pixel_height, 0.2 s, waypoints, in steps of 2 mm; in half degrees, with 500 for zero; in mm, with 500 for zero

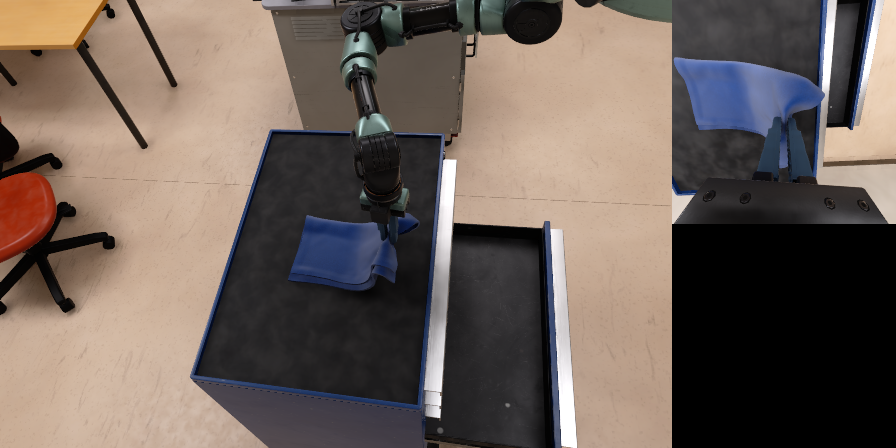R -26 889 578, 0 100 0, 95 0 -32, 8. Camera 1971, -12 82 57, 99 15 0

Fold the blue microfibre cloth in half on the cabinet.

R387228553500501500497
